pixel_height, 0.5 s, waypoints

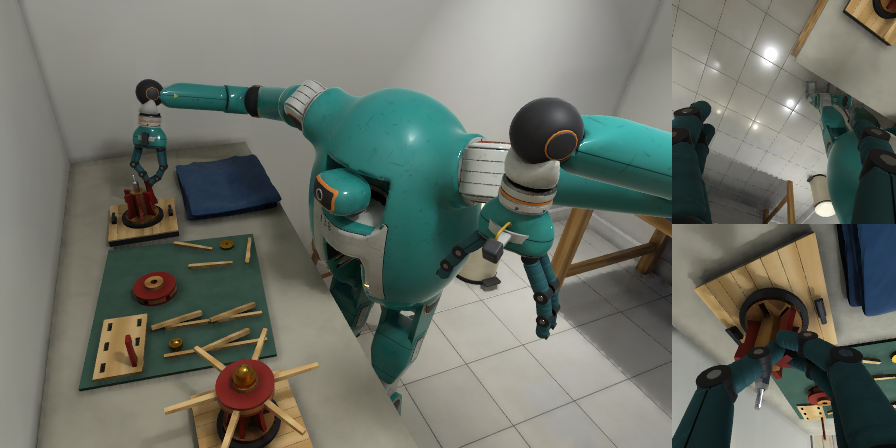R -496 663 1151, -7 95 -32, 100 8 0, 0, tips 0 -8 144, 12 1 144, -12 9 146. L 230 426 462, 0 100 0, -75 0 66, 126, tips 0 75 145, 12 -74 147, -12 -74 147. Base. Camera 792, 2 57 82, 100 -4 0

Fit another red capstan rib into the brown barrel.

R146182121499506499501t500509496i500497499m500489495 L492294367 B500500500
